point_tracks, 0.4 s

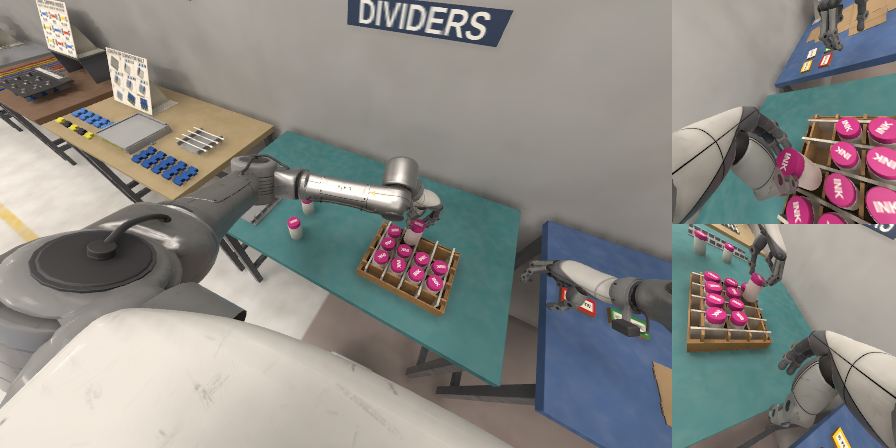R 518 172 570, 0 59 81, -26 -78 57, 55, tips 13 15 134, 26 86 136, 7 87 135, -11 43 71. L 259 -1 698, 0 59 81, -97 21 -16, 38, tips 14 -22 134, 26 -76 135, 7 -77 135, -11 -47 61. Base. Camera 734, 0 -59 -80
0: (580.5, 270.9, 0.473)
1: (550.9, 305.3, 0.548)
2: (527.8, 277.2, 0.591)
3: (0.013, 0.015, 0.134)
4: (0.026, 0.086, 0.136)
5: (0.007, 0.087, 0.135)
6: (-0.011, 0.043, 0.071)
10: (431.5, 196.2, 0.601)
11: (409.5, 224.6, 0.694)
12: (426.5, 220.7, 0.703)
13: (0.014, -0.022, 0.134)
14: (0.026, -0.076, 0.135)
15: (0.007, -0.077, 0.135)
16: (-0.011, -0.047, 0.061)
base: (0.000, 0.000, 0.000)

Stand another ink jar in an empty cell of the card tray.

0: (580.3, 270.8, 0.473)
1: (550.8, 305.2, 0.548)
2: (527.5, 277.0, 0.591)
5: (0.007, 0.086, 0.135)
6: (-0.011, 0.043, 0.070)
10: (429.5, 199.3, 0.612)
11: (410.4, 226.3, 0.706)
12: (422.9, 223.4, 0.713)
13: (0.015, -0.044, 0.129)
14: (0.025, -0.066, 0.134)
15: (0.006, -0.065, 0.131)
